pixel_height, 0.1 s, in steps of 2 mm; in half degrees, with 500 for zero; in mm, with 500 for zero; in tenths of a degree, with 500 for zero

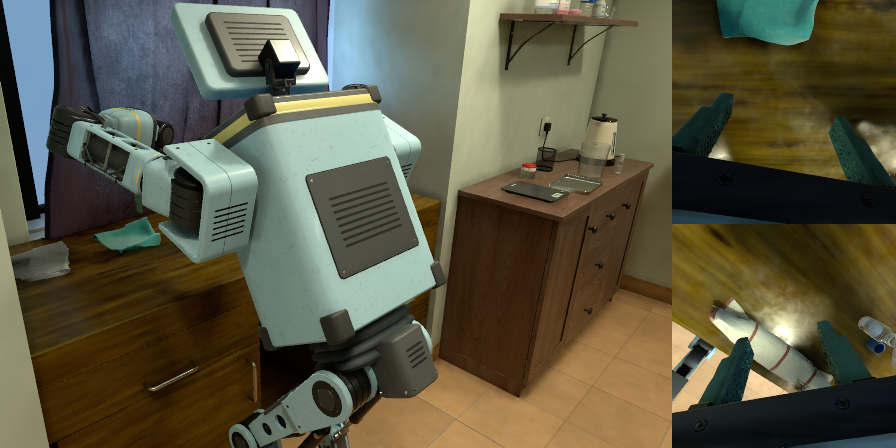R -215 475 1471, -9 99 8, -17 -10 98, 60. L -480 491 1385, -8 99 8, 83 2 56, 89. Base. Camera 1399, 1 36 93, 100 -4 0

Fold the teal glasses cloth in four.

R248192465502511504500 L146203455503483500500 B500500500
